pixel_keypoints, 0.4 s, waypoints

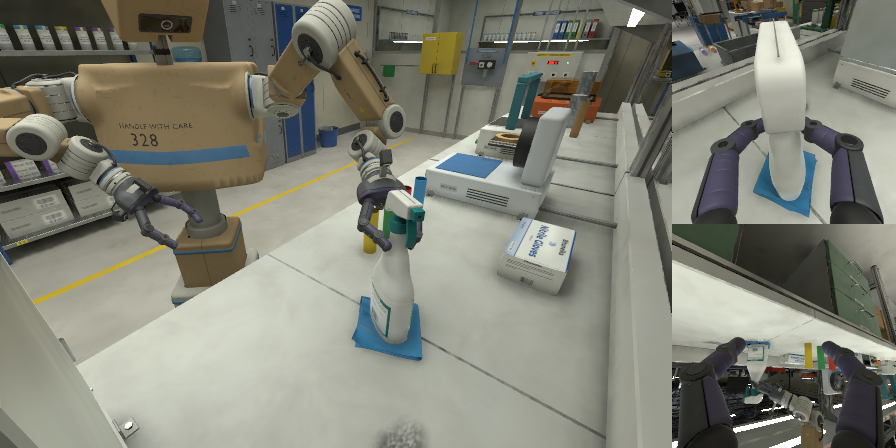R -337 13 682, 74 62 27, 11 -50 86, 89, tips 0 -53 146, 0 52 147. L 100 30 499, 13 78 -62, -99 7 -12, 22, tips 0 19 145, 0 -19 146. Camera 460, -1 -87 -49

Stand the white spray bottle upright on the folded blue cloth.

R300455500336526505360490496t500500500i500500501 L543449501545529501574524503t500506501i500495501
